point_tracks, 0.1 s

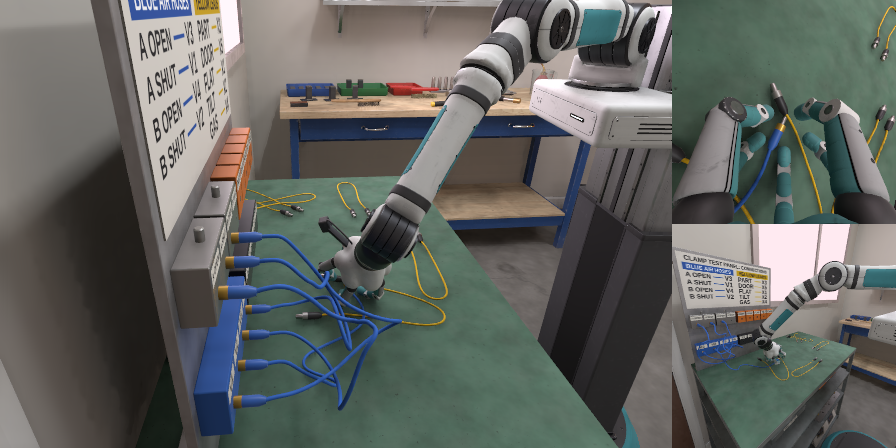R 27 110 877, -21 38 90, 97 16 16, 50, tips 0 -33 146, 31 -10 147, 19 27 147, -19 26 146, -31 -10 147. Base. Camera 520, 1 -90 -45
0: (364.6, 259.1, 0.769)
1: (331.7, 274.8, 0.871)
2: (365.1, 279.7, 0.883)
3: (0.000, -0.033, 0.146)
4: (0.031, -0.010, 0.147)
5: (0.019, 0.027, 0.147)
6: (-0.019, 0.026, 0.146)
7: (-0.031, -0.010, 0.147)
base: (0.000, 0.000, 0.000)

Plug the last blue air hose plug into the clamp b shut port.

0: (364.3, 259.8, 0.771)
1: (331.7, 275.3, 0.874)
2: (365.1, 280.2, 0.884)
4: (0.031, -0.011, 0.146)
5: (0.019, 0.026, 0.147)
6: (-0.019, 0.026, 0.147)
7: (-0.030, -0.010, 0.147)
